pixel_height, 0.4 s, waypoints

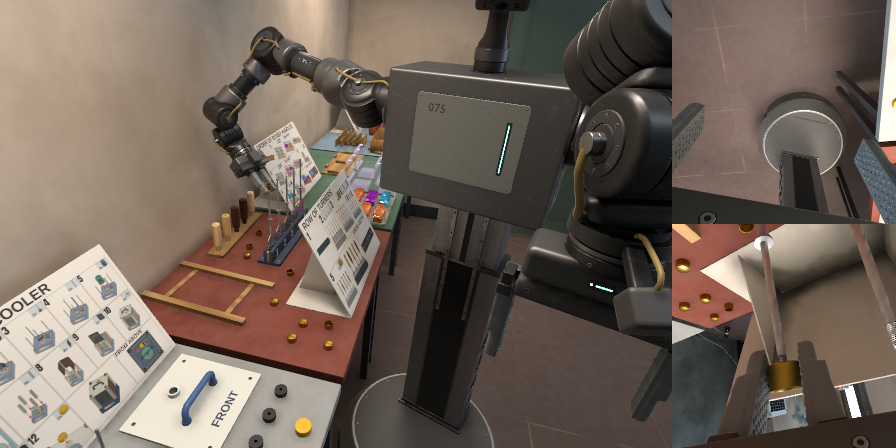R -192 491 1135, 62 66 -42, 56 0 83, 22. L 215 282 260, 0 100 0, -83 0 56, 110. Camera 747, 2 47 88, 100 -3 0

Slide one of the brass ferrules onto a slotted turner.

R269205198500500500478
